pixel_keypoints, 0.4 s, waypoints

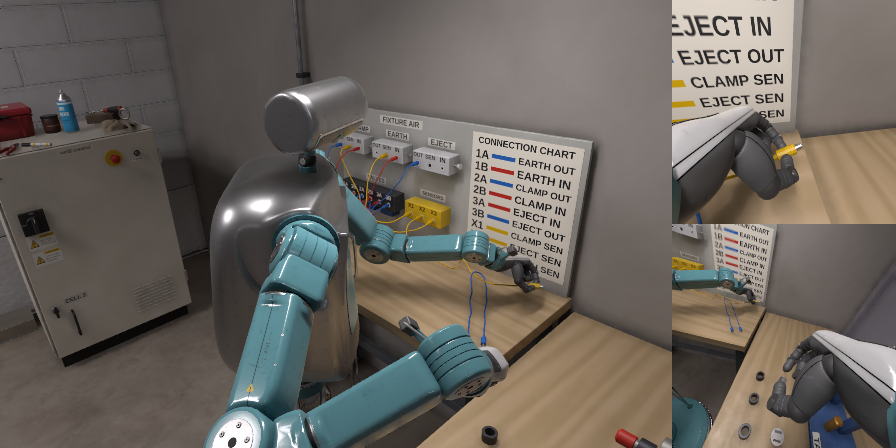R 207 263 752, -12 67 73, 90 -23 36, 9, tips 18 30 106, 18 65 108, 6 43 74. L 550 181 1289, 54 84 -7, -63 35 -69, 3, tips 18 -34 106, 18 -58 108, 6 -45 63. Base. Camera 790, -6 -91 -41

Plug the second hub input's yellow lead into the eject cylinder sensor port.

R654689500618748499635736501t500500500i499501500m500500500 L648525492678573499679568496t501492496i502510495m500500500 B500500500
